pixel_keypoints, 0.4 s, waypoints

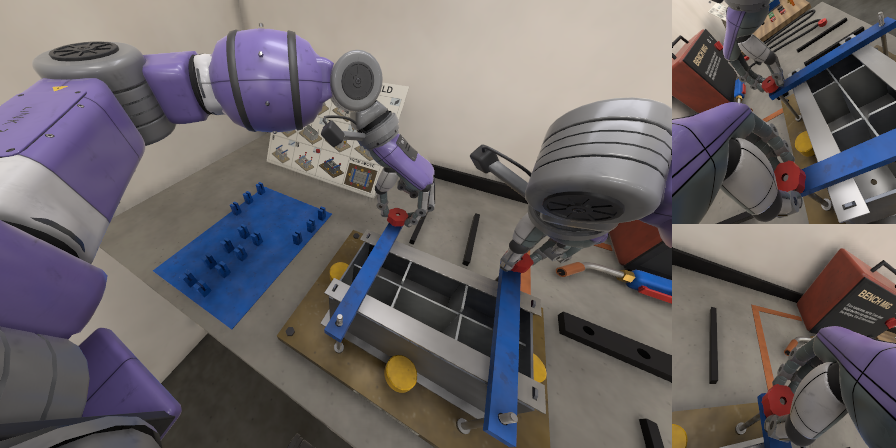R 281 53 351, -1 70 71, 91 -29 29, 28, tips 16 25 124, 25 68 125, 6 68 125, -10 43 56. L 113 -18 419, -1 70 71, -93 -27 25, 28, tips 15 -25 124, 24 -69 126, 6 -68 125, -10 -42 56. Base. Camera 435, 0 -70 -71

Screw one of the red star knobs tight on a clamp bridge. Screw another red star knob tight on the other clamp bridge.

R739458498669544533694554465t502516496i498490498m500492497r500500500 L577394501556476512565493489t501485496i499509498m500508497r500500500 B500500500
